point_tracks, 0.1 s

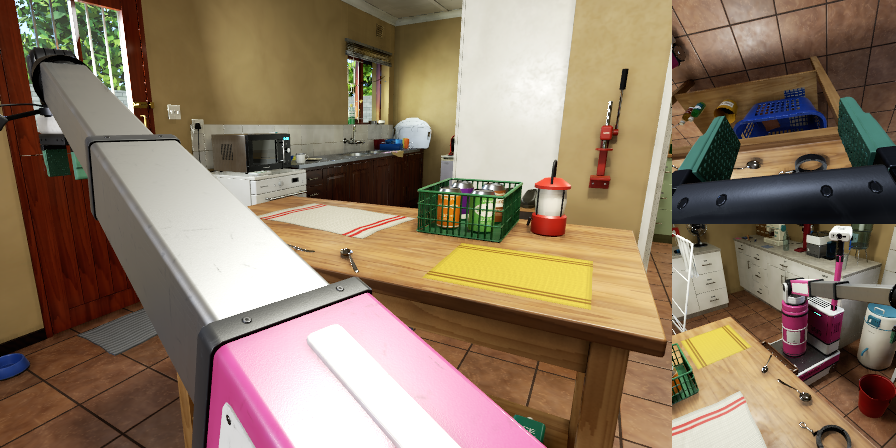R -508 -102 783, 1 97 23, -85 -11 52, 94. Camera 1186, -1 -97 -23
0: (60.4, 105.2, 0.755)
1: (86.5, 171.5, 0.753)
2: (56.5, 168.7, 0.812)

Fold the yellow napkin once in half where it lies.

0: (70.7, 106.6, 0.752)
1: (96.1, 173.0, 0.752)
2: (66.7, 170.2, 0.808)
